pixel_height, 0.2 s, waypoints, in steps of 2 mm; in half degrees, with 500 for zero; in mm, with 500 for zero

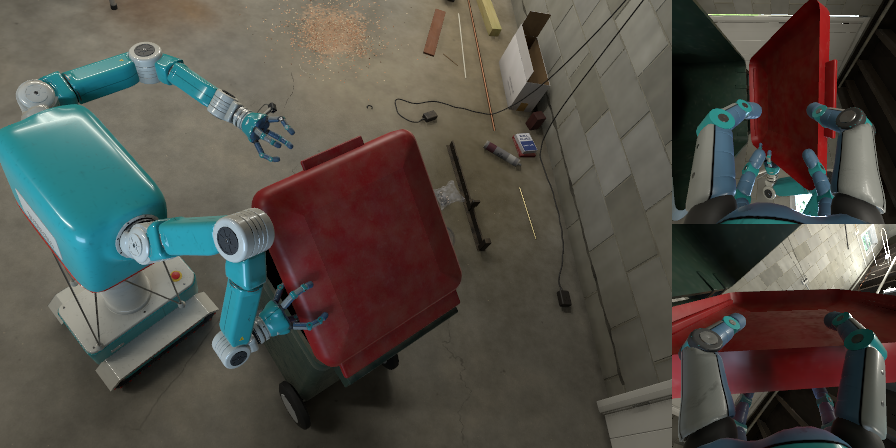R 122 1119 436, 80 -5 59, -13 -99 10, 105, tips 0 -60 123, 61 0 123, 0 59 123, -59 0 123. L 35 1074 855, 82 -2 -57, 39 -71 59, 69, tips 0 41 123, 40 0 123, 0 -41 123, -41 0 123. Camera 2111, 14 86 50, 99 -17 0

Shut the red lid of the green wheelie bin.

R303297481487502493499t500500500i495500501m500500500r500500500 L282144518501499500499i500500500m500500500r499500499
